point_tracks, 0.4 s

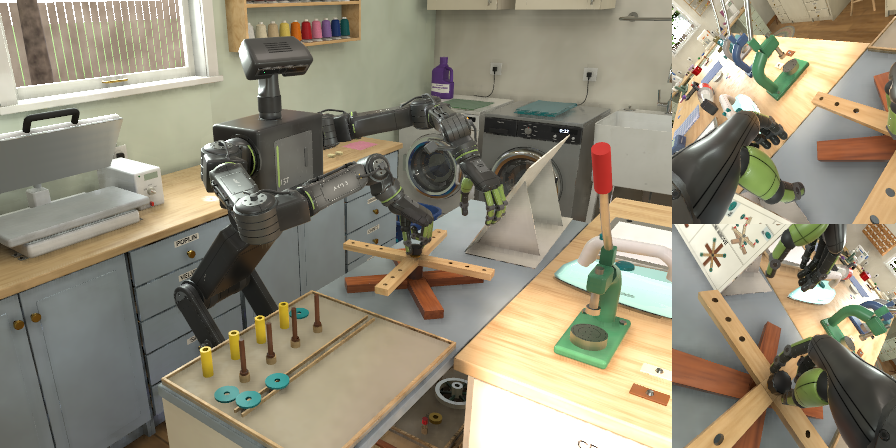R 190 55 1398, 1 93 36, 100 2 -9, 4, tips -2 33 125, 32 62 125, 6 44 70, -10 40 63, -21 40 57. L 350 -22 1438, 2 93 36, -57 -29 77, 65, tips 15 -7 125, 21 -86 125, 4 -86 126, -12 -87 122, -27 -89 109. Base. Camera 663, -2 -93 -36
0: (415.9, 198.4, 1.354)
1: (409.0, 245.6, 1.399)
2: (419.2, 245.8, 1.397)
3: (-0.002, 0.033, 0.125)
4: (0.032, 0.062, 0.125)
5: (0.006, 0.044, 0.070)
6: (-0.010, 0.040, 0.063)
7: (-0.021, 0.040, 0.057)
10: (480.0, 167.3, 1.394)
11: (463.8, 209.6, 1.470)
12: (489.8, 219.1, 1.405)
13: (0.015, -0.007, 0.125)
14: (0.021, -0.086, 0.125)
15: (0.004, -0.086, 0.126)
16: (-0.012, -0.087, 0.122)
17: (-0.027, -0.089, 0.109)
base: (0.000, 0.000, 0.000)

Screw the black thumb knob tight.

0: (415.9, 198.4, 1.354)
1: (409.9, 245.6, 1.399)
2: (418.2, 245.8, 1.397)
3: (0.010, 0.037, 0.124)
4: (0.024, 0.056, 0.124)
5: (0.006, 0.044, 0.069)
10: (479.9, 167.3, 1.394)
11: (463.6, 209.5, 1.470)
12: (489.8, 219.0, 1.405)
13: (0.015, -0.006, 0.125)
14: (0.021, -0.087, 0.126)
15: (0.004, -0.087, 0.125)
17: (-0.028, -0.090, 0.109)
